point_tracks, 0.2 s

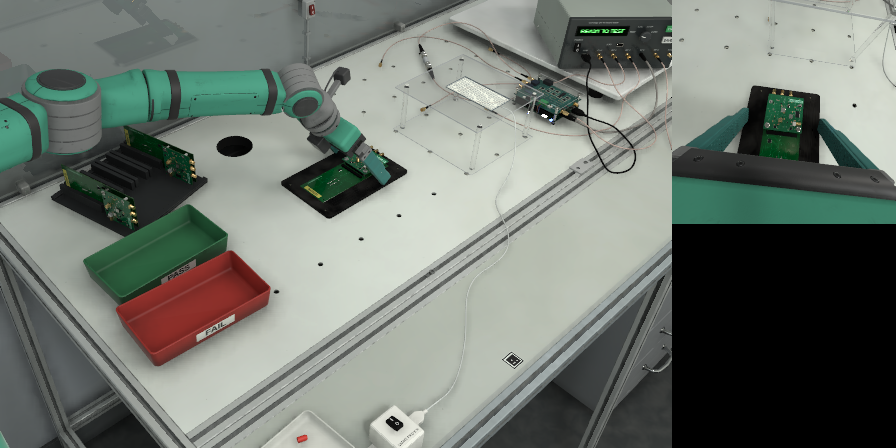R 46 -127 1491, 40 37 84, 67 50 -54, 128. Camera 916, 3 -75 -66
0: (333.9, 132.1, 1.391)
1: (333.4, 143.8, 1.531)
2: (384.2, 177.2, 1.451)

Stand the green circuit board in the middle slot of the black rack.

0: (333.7, 132.1, 1.391)
1: (333.2, 143.6, 1.532)
2: (384.1, 176.9, 1.452)
